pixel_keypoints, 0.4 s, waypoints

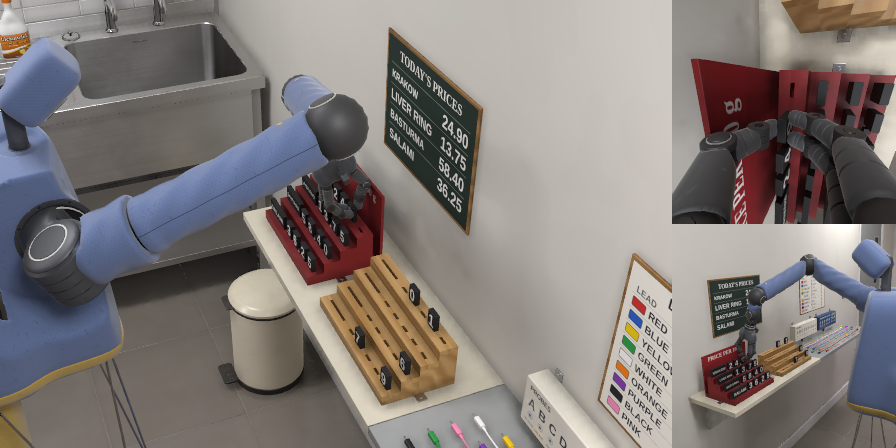R 38 -45 2305, 32 69 65, -87 48 -7, 9, tips 0 -16 176, 15 14 177, -15 15 177. Base. Camera 1449, 1 -82 -58

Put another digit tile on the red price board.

R496427502518472502512479503t500506497i500496499m500496499 B500500500
